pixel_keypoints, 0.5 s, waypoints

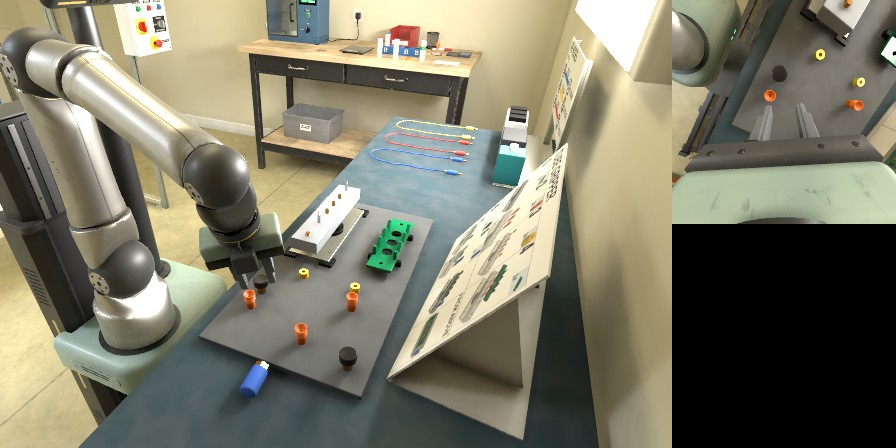R -128 86 667, 7 64 76, 97 -21 9, 34. Camera 529, 2 -84 -54

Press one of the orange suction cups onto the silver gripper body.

R383512518400570536428578502
